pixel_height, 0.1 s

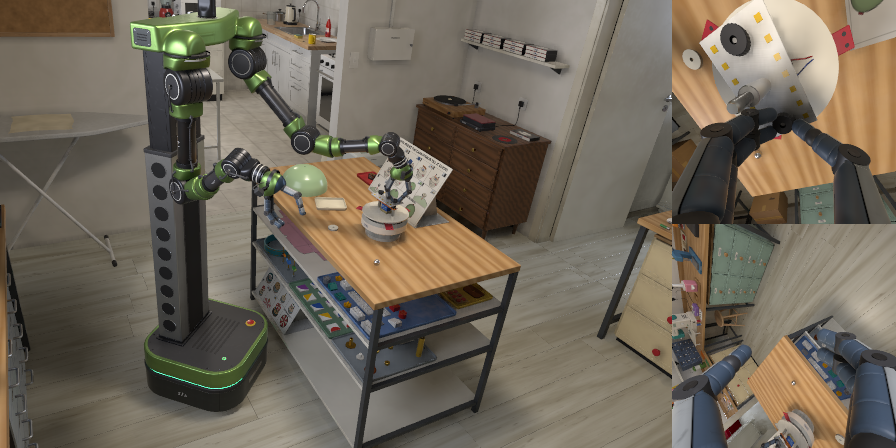R -75 768 1480, 56 78 -29, -75 62 22, 72, tips 0 -45 145, 12 44 147, -12 44 147. L 321 907 1981, -7 100 0, 100 7 3, 16, tips 0 18 144, 12 -16 146, -12 -15 146. Base. Camera 1093, 4 47 88, 100 -9 0

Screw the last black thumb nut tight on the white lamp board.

R289216325500500500501t500500500i500500500m500500500 L394197185499429500505t500502500i500498500m500498500 B500500500
